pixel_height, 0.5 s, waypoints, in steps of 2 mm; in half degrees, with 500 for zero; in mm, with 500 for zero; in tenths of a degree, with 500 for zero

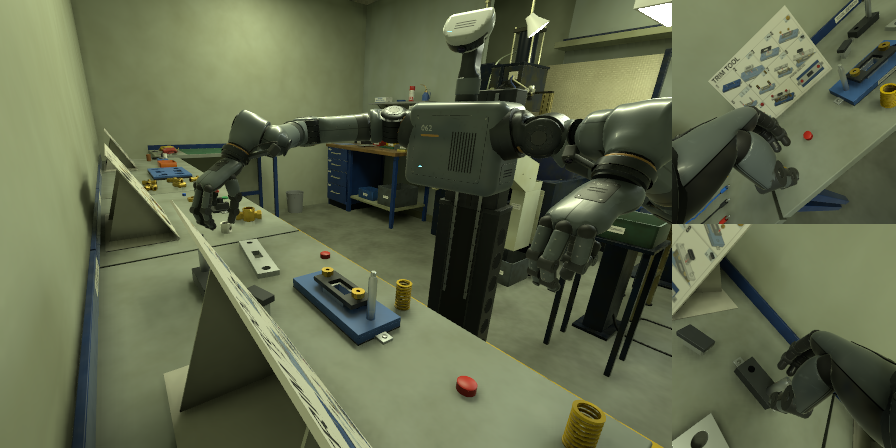R -253 223 699, 0 100 -1, -64 -1 -77, 36, tips 17 21 123, 26 73 125, 6 73 125, -13 40 67. L 311 200 411, 1 100 0, 89 -1 46, 34, tips 17 -22 123, 26 -72 124, 6 -73 124, -13 -40 67. Base. Camera 1232, 1 31 95, 100 -2 0

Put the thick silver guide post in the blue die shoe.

R205217503501503500501t500501501i500500500m500500500r500500500 L556273516500500500499t501500501i500500500m500500500r500500500 B500500500
